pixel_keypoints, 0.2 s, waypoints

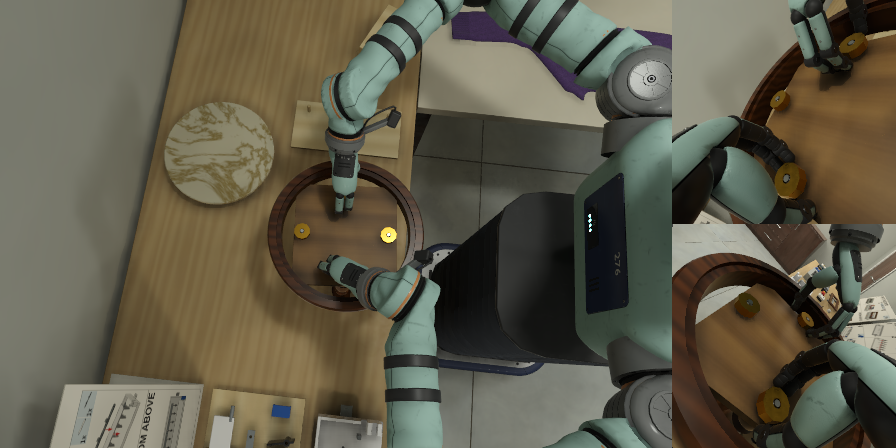R 18 -59 900, -2 25 97, -13 96 -25, 37, tips 12 14 104, 19 64 105, 5 64 105. L 18 92 861, -1 24 97, 89 45 -11, 37, tips 13 -15 104, 20 -64 105, 5 -64 105. Base. Camera 1841, 2 -25 -97

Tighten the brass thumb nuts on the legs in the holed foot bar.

R511417499503433498513470501t500500500i500500500m500500500 L512559500527576503491575496t500500500i500500500m500500500 B500500500
